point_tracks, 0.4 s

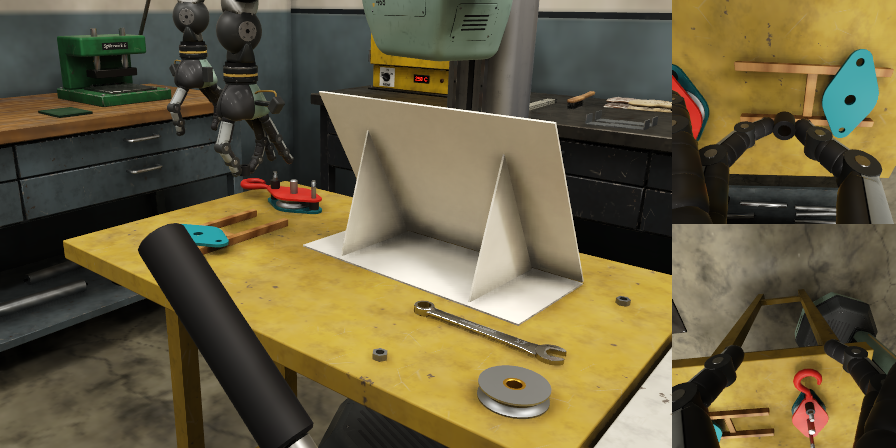R -310 -221 1466, -1 95 32, 68 -23 69, 72, tips 0 -46 145, 23 103 129, 0 44 147, -23 102 129. L -166 -106 1180, -1 95 32, -68 23 -70, 15, tips 0 17 145, 23 -90 139, 0 -16 147, -23 -86 140. Base. Camera 1263, 0 -95 -32
0: (193.5, 69.8, 1.428)
1: (179.6, 127.1, 1.434)
2: (213.6, 122.0, 1.498)
3: (0.000, -0.046, 0.145)
4: (0.023, 0.103, 0.129)
5: (0.000, 0.044, 0.147)
6: (-0.023, 0.102, 0.129)
10: (240.6, 97.0, 1.142)
11: (235.5, 165.7, 1.167)
12: (250.7, 162.5, 1.192)
13: (0.000, 0.017, 0.145)
14: (0.023, -0.090, 0.139)
15: (0.000, -0.016, 0.147)
16: (-0.023, -0.086, 0.140)
base: (0.000, 0.000, 0.000)

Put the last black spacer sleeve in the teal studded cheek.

0: (193.4, 69.8, 1.429)
1: (179.5, 127.1, 1.435)
2: (213.5, 122.0, 1.499)
4: (0.023, 0.102, 0.129)
6: (-0.023, 0.103, 0.130)
10: (276.0, 93.1, 1.198)
11: (273.5, 158.1, 1.229)
12: (281.5, 156.3, 1.244)
13: (0.000, 0.013, 0.144)
14: (0.023, -0.094, 0.136)
15: (0.000, -0.007, 0.144)
16: (-0.023, -0.087, 0.141)
